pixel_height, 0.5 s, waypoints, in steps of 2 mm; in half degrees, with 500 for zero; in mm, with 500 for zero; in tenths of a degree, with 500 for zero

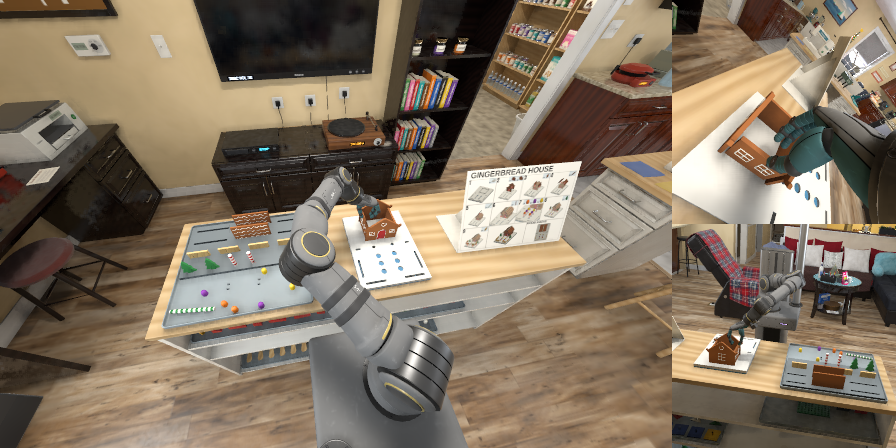R 113 603 562, 2 100 4, 99 -2 11, 21, tips 12 23 105, 20 56 106, 6 56 105. Base. Camera 1554, 0 76 65, 100 0 0

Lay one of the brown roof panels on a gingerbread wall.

R366213477500500500501t500500500i500500500m500500500 B500500500
